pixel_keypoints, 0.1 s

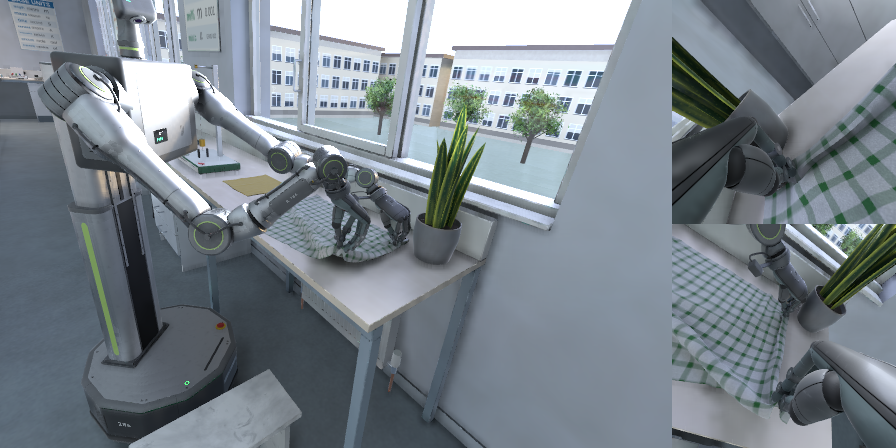R 12 55 913, -26 92 30, 82 5 56, 0, tips 12 54 146, 26 57 149, 5 68 149, -15 57 145, -33 60 130. L 213 60 1154, 13 91 39, -74 -18 65, 0, tips 17 -61 145, 27 -59 149, 5 -56 148, -15 -57 144, -32 -60 130. Camera 1380, 9 -91 -41

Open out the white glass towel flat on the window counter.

R515468500500527500506527500t510535481i496478489m501488495l500500500 L556473499t506471482i495523489m501511494r500499500l500500500
